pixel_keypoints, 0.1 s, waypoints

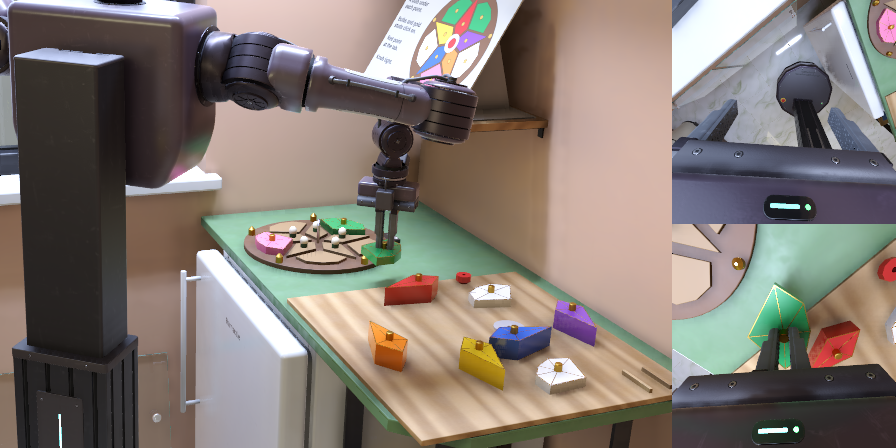R 95 35 1997, -5 95 31, 97 13 -22, 11. L -474 -336 1998, -5 95 32, 96 13 -24, 110. Base. Camera 755, 5 -95 -32

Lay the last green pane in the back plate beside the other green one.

R547423523538510522548512523 L254148500286245500226235500 B500500500
